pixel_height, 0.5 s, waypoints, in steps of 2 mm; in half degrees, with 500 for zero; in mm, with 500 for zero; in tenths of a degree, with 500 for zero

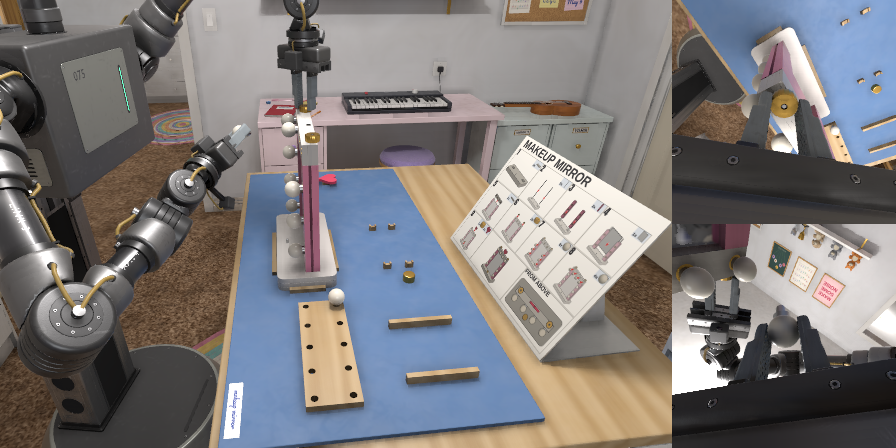R -206 297 938, 36 -27 89, -73 52 45, 28. L -68 251 1015, 0 100 -1, 83 0 -56, 25. Base. Camera 1386, 0 48 88, 100 0 0

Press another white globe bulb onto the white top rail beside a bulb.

R260129556539562488473 L304103567500500500475 B500500500
